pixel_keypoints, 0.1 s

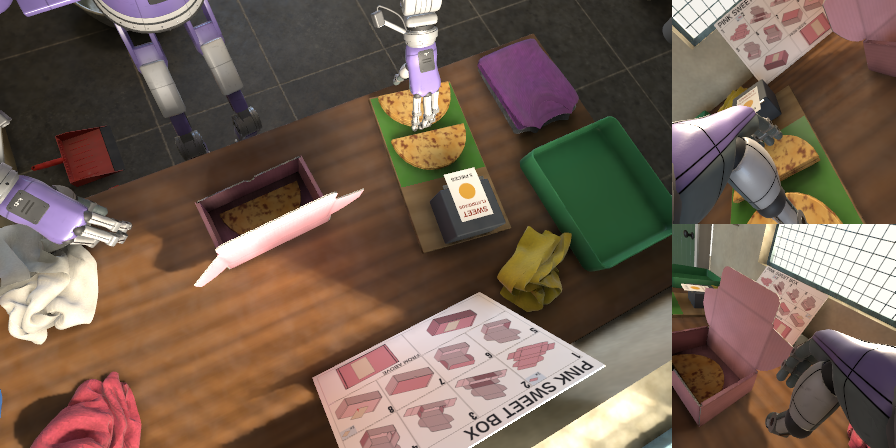R -373 -7 620, 21 16 96, 79 55 -27, 40, tips 15 19 124, 23 74 125, 6 74 125, -10 40 66. L 162 -276 856, -9 27 96, -34 -91 23, 96, tips 15 14 122, 21 -108 123, 4 -109 124, -12 -109 121. Base. Camera 843, 8 -27 -96

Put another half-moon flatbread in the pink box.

R205470500263477501288509499t500500500i500501500m500500500r500500500 L604250523577272520595335520t500501499i500500500m500499499r500500499 B500500500
